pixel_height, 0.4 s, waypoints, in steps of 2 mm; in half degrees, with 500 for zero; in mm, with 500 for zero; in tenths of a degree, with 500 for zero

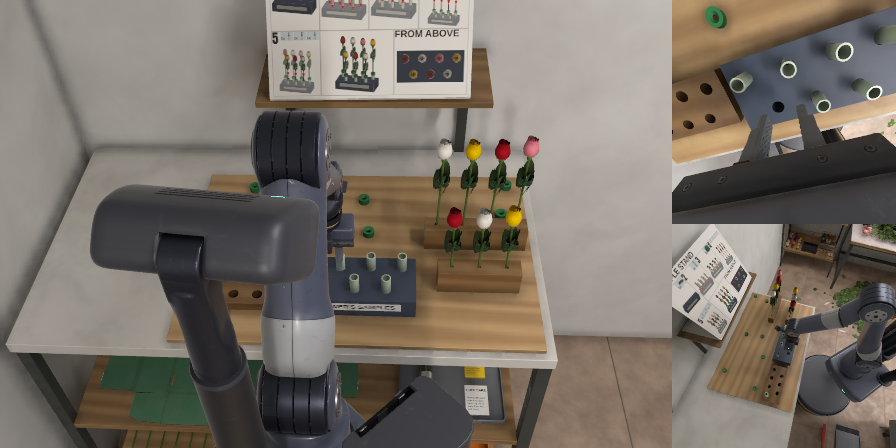R -69 1084 938, 0 100 0, 100 0 -6, 34. Base. Camera 2014, -3 72 69, 100 5 0

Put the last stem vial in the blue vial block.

R253251465500500500500
